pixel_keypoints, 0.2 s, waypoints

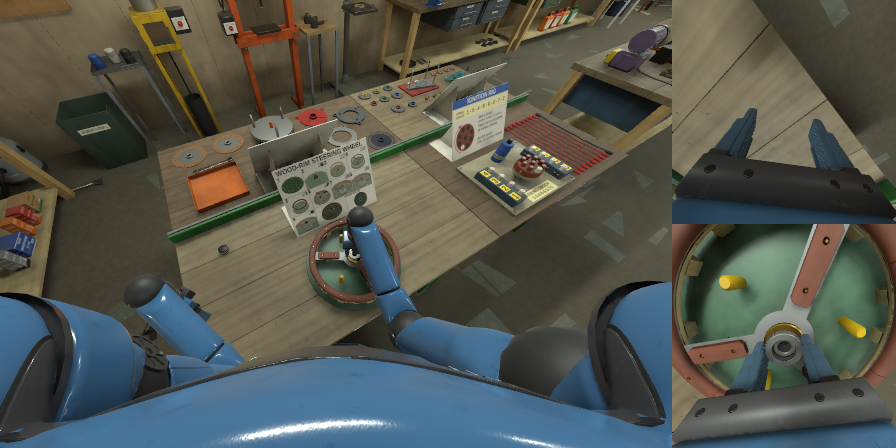R 70 108 845, 0 55 83, 100 0 0, 45. L -444 278 708, 0 55 83, -93 -32 21, 71. Base. Camera 848, 0 -55 -83

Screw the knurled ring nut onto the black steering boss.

R520518505510542504524542504 L337615500 B500500500
